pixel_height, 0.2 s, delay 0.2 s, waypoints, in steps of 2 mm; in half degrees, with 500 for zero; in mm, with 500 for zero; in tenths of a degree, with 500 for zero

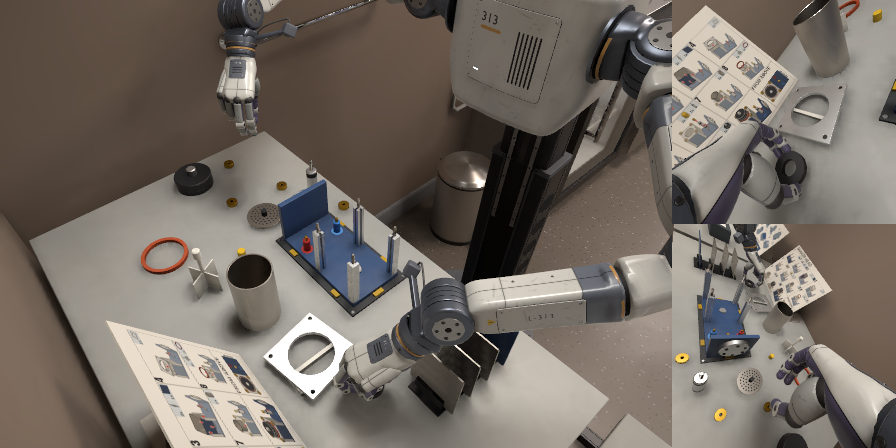R -202 580 879, 0 100 0, -10 0 -100, 28, tips 15 25 124, 23 69 125, 6 68 125, -10 41 66, -21 39 59. L 28 757 375, 0 100 0, 99 0 16, 44, tips 15 -14 124, 24 -73 125, 6 -73 125, -10 -41 58, -21 -40 52. Base. Camera 1678, -2 71 70, 100 3 0

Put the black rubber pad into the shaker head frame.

R251123549500500500501t500499500i500500500m499501500r500500500l500500500 L368368476500501500486t501485498i499507499m500507498r499499498l500500500 B500501500
